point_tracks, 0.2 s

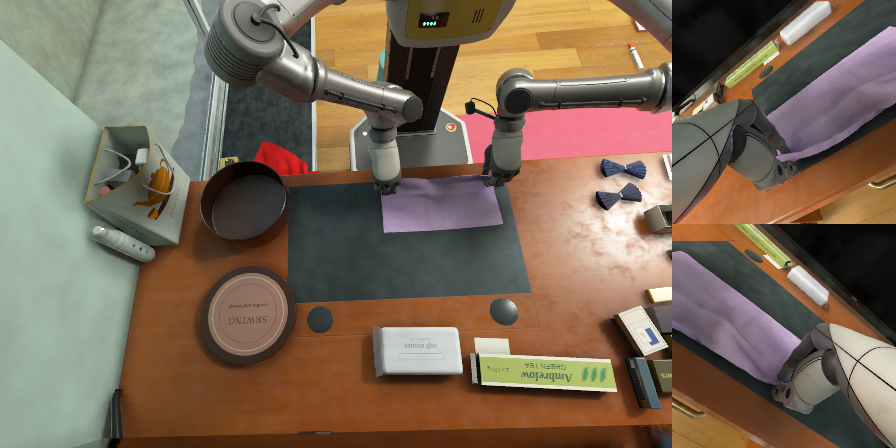R 137 -100 926, 6 35 94, 6 93 -35, 1, tips 16 37 133, 18 61 134, 7 47 75, -11 45 67. L 393 -120 914, 7 35 94, -6 -93 35, 1, tips 16 -37 133, 17 -62 135, 7 -48 76, -11 -45 67. Camera 856, -7 -36 -93
0: (390.9, 161.7, 0.814)
1: (386.6, 181.5, 0.929)
2: (387.5, 188.5, 0.922)
3: (0.016, 0.037, 0.133)
4: (0.018, 0.061, 0.134)
5: (0.007, 0.047, 0.075)
6: (-0.011, 0.045, 0.067)
10: (503.3, 152.4, 0.802)
11: (485.0, 173.4, 0.918)
12: (486.8, 180.7, 0.910)
13: (0.016, -0.037, 0.133)
14: (0.017, -0.062, 0.135)
15: (0.007, -0.048, 0.076)
16: (-0.011, -0.045, 0.067)

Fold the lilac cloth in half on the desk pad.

0: (390.9, 161.3, 0.814)
1: (386.2, 176.9, 0.934)
2: (387.9, 190.9, 0.920)
3: (0.015, 0.025, 0.134)
4: (0.016, 0.077, 0.135)
5: (0.007, 0.047, 0.079)
6: (-0.011, 0.043, 0.071)
10: (503.3, 152.0, 0.802)
11: (484.2, 169.0, 0.922)
12: (487.4, 182.9, 0.909)
13: (0.015, -0.025, 0.134)
14: (0.016, -0.078, 0.135)
15: (0.007, -0.047, 0.080)
16: (-0.011, -0.044, 0.071)
